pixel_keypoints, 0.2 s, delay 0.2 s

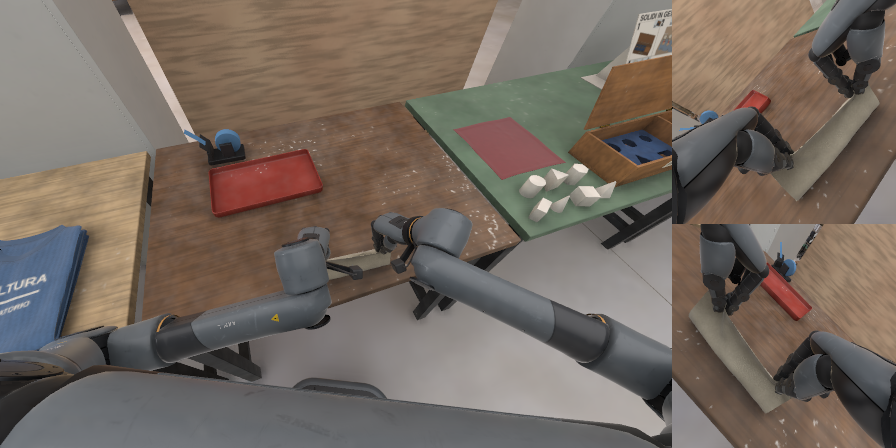R 112 58 655, -2 56 83, -53 -70 47, 0, tips 15 40 124, 24 50 125, 6 51 125, -14 43 56. L -35 83 629, 0 56 83, -1 83 -56, 0, tips 16 -41 125, 24 -52 125, 6 -48 125, -14 -43 57. Base. Head 6 54. Camera 633, 0 -58 -81

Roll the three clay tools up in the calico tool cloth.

R546482541544532525539524527t506532485i498483492m500484491r500500500 L479497551482549531483539533t505467485i498518492m500515491r500501500 B500500500
